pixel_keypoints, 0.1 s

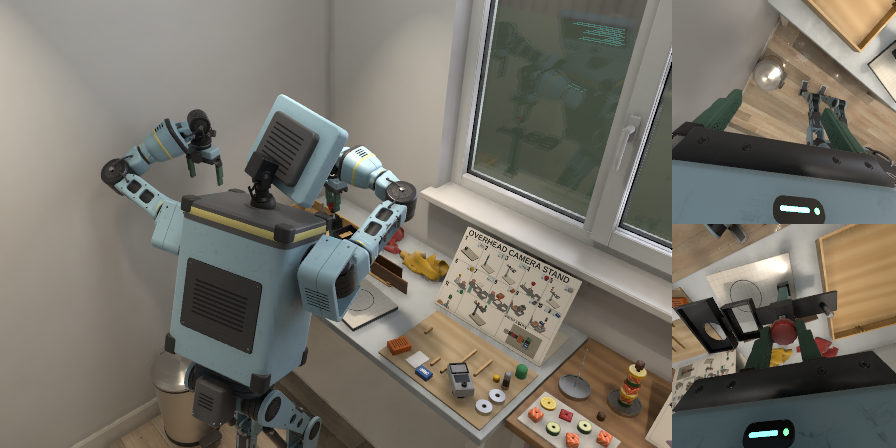R -10 -64 1972, 1 83 55, -57 -45 69, 33. L -455 -162 2000, -1 83 56, 88 27 -39, 110. Base. Camera 1370, 0 -83 -55

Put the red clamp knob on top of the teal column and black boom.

R497425500499473506495469494 B500500500
